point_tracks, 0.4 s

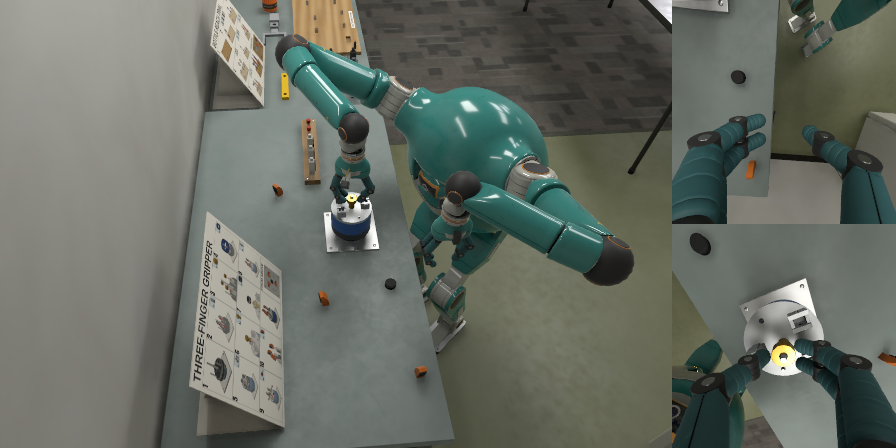R 42 -74 1371, 0 64 77, -97 -17 15, 26, tips 0 -23 145, 12 19 146, -12 20 146. L 257 79 1215, 0 65 76, 99 -9 8, 40, tips 0 29 145, 12 -28 147, -12 -28 146. Base. Camera 1153, 0 -64 -77
0: (351.7, 163.2, 1.278)
1: (359.1, 197.0, 1.367)
2: (342.3, 194.2, 1.374)
3: (0.000, -0.023, 0.145)
4: (0.012, 0.019, 0.146)
5: (-0.012, 0.020, 0.146)
10: (451.7, 223.8, 1.123)
11: (455.1, 255.0, 1.217)
12: (430.7, 257.4, 1.212)
13: (0.000, 0.029, 0.145)
14: (0.012, -0.028, 0.147)
15: (-0.012, -0.028, 0.146)
base: (0.000, 0.000, 0.000)

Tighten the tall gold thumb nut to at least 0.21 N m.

0: (351.6, 163.3, 1.278)
1: (357.3, 191.0, 1.381)
2: (343.7, 200.1, 1.360)
3: (0.000, -0.024, 0.145)
4: (0.012, 0.023, 0.146)
5: (-0.012, 0.023, 0.146)
10: (451.7, 223.8, 1.123)
11: (455.1, 255.1, 1.217)
12: (430.5, 257.4, 1.213)
14: (0.012, -0.028, 0.146)
